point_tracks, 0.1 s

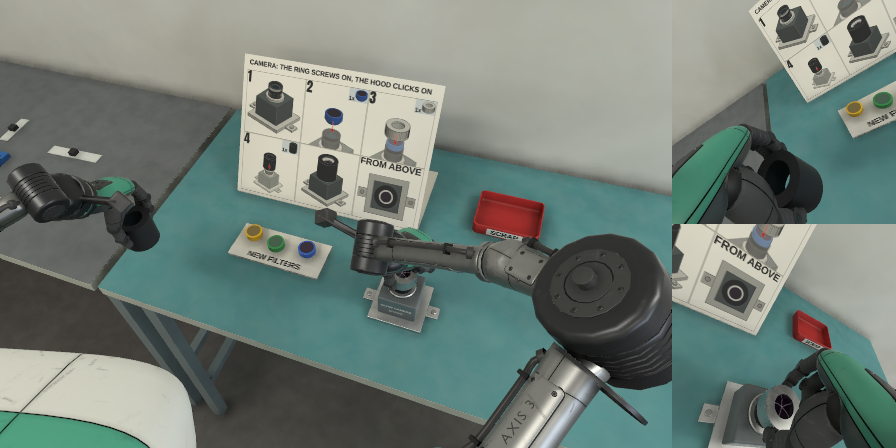R 115 85 881, 6 64 76, 64 -62 46, 27, tips 15 18 124, 16 75 125, 6 45 62, -10 43 56, -22 42 51. L -350 5 892, 6 64 76, -18 76 -62, 49, tips 15 -14 124, 24 -79 126, 6 -77 126, -10 -43 56, -22 -42 51. Camera 1636, -6 -64 -77
0: (404.4, 228.2, 0.789)
1: (393.8, 281.4, 0.870)
2: (409.5, 263.4, 0.892)
3: (0.015, 0.018, 0.124)
4: (0.016, 0.075, 0.125)
5: (0.006, 0.045, 0.062)
6: (-0.010, 0.043, 0.056)
7: (-0.022, 0.042, 0.051)
10: (106.7, 177.4, 0.800)
11: (125.9, 241.7, 0.870)
12: (142.8, 211.3, 0.913)
13: (0.015, -0.014, 0.124)
14: (0.024, -0.079, 0.126)
15: (0.006, -0.077, 0.126)
16: (-0.010, -0.043, 0.056)
17: (-0.022, -0.042, 0.051)

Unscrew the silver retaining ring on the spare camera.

0: (404.5, 227.7, 0.789)
1: (399.0, 279.1, 0.871)
2: (404.6, 264.8, 0.890)
3: (0.016, 0.032, 0.121)
4: (0.017, 0.060, 0.122)
6: (-0.011, 0.044, 0.055)
7: (-0.021, 0.041, 0.051)
10: (106.6, 177.4, 0.800)
11: (127.7, 238.2, 0.875)
12: (140.9, 214.4, 0.909)
13: (0.019, -0.056, 0.111)
14: (0.021, -0.055, 0.120)
15: (0.006, -0.057, 0.120)
